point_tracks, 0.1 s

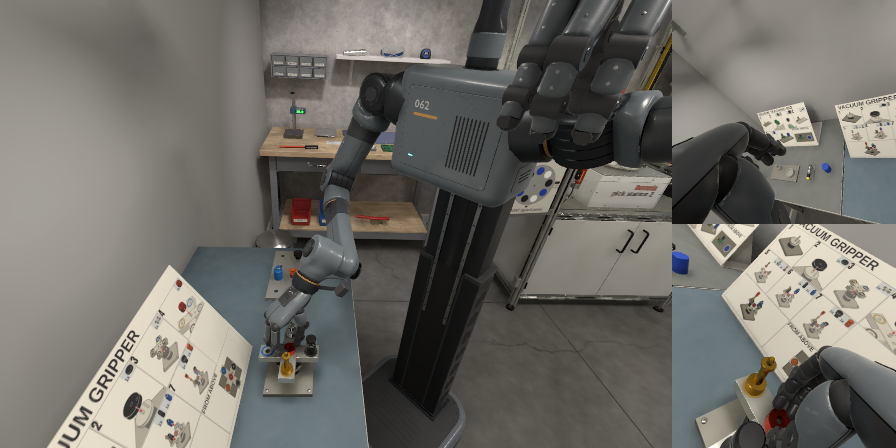R -106 274 721, 3 91 40, -85 23 -48, 17, tips 16 28 123, 25 62 124, 6 60 125, -14 43 57. L 175 -93 251, -4 86 51, 74 -31 59, 96, tips 17 13 122, 29 -106 123, 6 -107 125, -18 -107 121. Base. Camera 700, 4 -86 -51
0: (283.0, 301.0, 0.672)
1: (295.3, 341.0, 0.730)
2: (280.2, 347.9, 0.712)
3: (0.016, 0.028, 0.123)
4: (0.025, 0.062, 0.124)
5: (0.006, 0.060, 0.125)
6: (-0.014, 0.043, 0.057)
10: (638.6, -106.2, 0.190)
11: (579.3, 98.9, 0.286)
12: (529.3, 113.4, 0.217)
13: (0.017, 0.013, 0.122)
14: (0.029, -0.106, 0.123)
15: (0.006, -0.107, 0.125)
16: (-0.018, -0.107, 0.121)
base: (0.000, 0.000, 0.000)

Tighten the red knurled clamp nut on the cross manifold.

0: (282.3, 301.1, 0.671)
1: (295.7, 340.3, 0.730)
2: (280.7, 348.8, 0.709)
3: (0.014, 0.026, 0.123)
4: (0.025, 0.063, 0.124)
5: (0.006, 0.062, 0.125)
6: (-0.013, 0.043, 0.056)
10: (639.8, -106.1, 0.190)
11: (580.0, 99.2, 0.285)
12: (530.3, 113.9, 0.217)
base: (0.000, 0.000, 0.001)
